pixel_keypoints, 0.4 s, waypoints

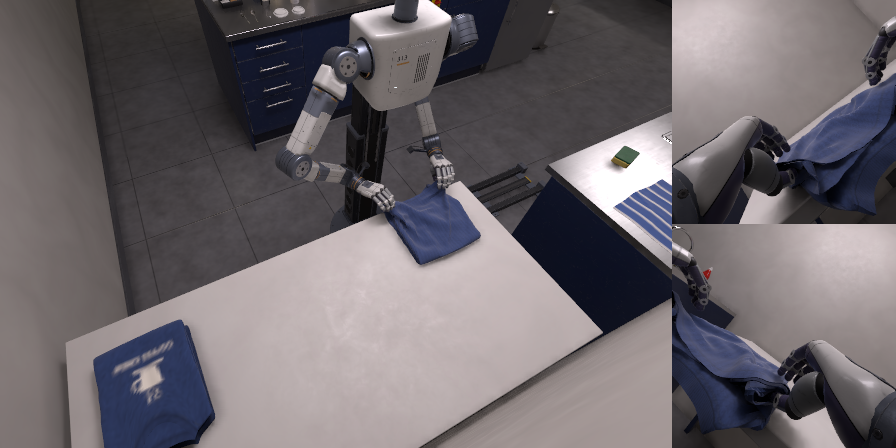R 209 -71 1447, 58 78 23, 49 -11 -86, 26, tips 15 27 124, 21 68 125, 4 67 125, -12 68 122, -28 69 110. L 427 -157 1507, 7 99 7, -6 -7 100, 25, tips 15 -27 124, 21 -67 125, 4 -67 125, -13 -68 122, -28 -69 109. Base. Camera 1183, 0 -59 -81

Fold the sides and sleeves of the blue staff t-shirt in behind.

R533434499546472502554469495t500493500i500505500m500506500r500506500l500506500 L599397499599441503604440494t500506500i500494500m500494500r500494500l500494500 B500500500
